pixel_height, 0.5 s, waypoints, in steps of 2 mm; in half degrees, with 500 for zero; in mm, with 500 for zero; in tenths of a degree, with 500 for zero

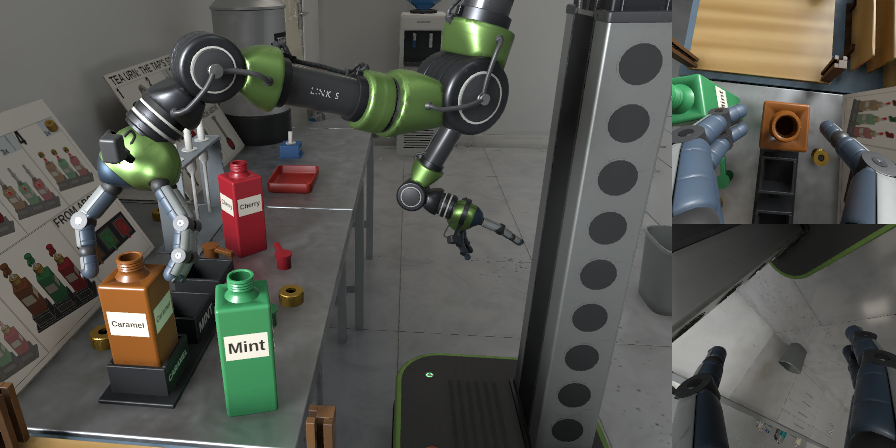R 372 612 1225, 66 75 7, -63 50 60, 126, tips 0 -75 146, 12 74 147, -12 74 147. L -225 284 533, -4 87 -49, -99 1 10, 80, tips 0 49 145, 12 -48 147, -12 -48 147. Base. Camera 1217, -1 41 91, 100 2 0

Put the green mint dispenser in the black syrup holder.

R490245302i500500500m500500500 L211229494499473501501t500501500i500499500m500499500 B500500500
